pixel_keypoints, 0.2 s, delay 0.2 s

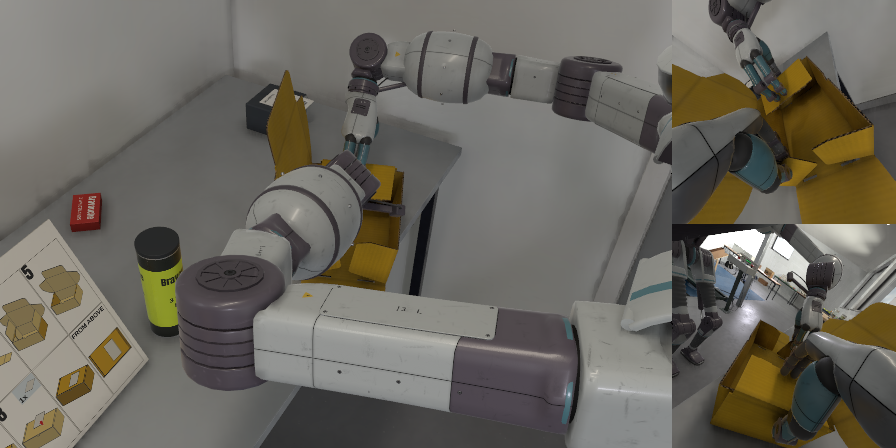R 45 -105 1529, -10 88 47, -24 44 -87, 75, tips 12 7 152, 30 99 155, 7 106 155. L -25 35 1386, -25 77 59, 7 63 -78, 0, tips 22 -49 152, 29 -65 154, 7 -66 154. Base. Camera 1810, 4 -76 -65

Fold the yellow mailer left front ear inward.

R526346500525414498515437502t500500500i500500500m500499500 L512461499491536500490526500t505465483i500523488m500513493 B500500500
